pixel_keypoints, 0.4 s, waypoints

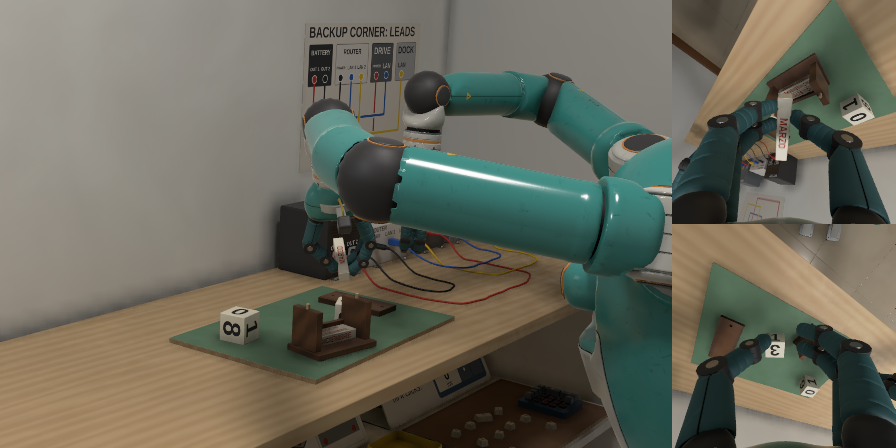R 120 26 1790, -9 98 16, -3 16 -99, 27, tips 0 -23 145, 12 22 146, -12 22 147. L 9 57 1650, 8 82 57, -99 13 -4, 10, tips 0 14 145, 12 -13 147, -12 -13 146. Camera 564, 5 -98 -21

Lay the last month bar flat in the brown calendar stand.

R584417500578523502579532505t500500500i500500500m500499500 L510458518502569506515573501t500490496i500509497m500508497
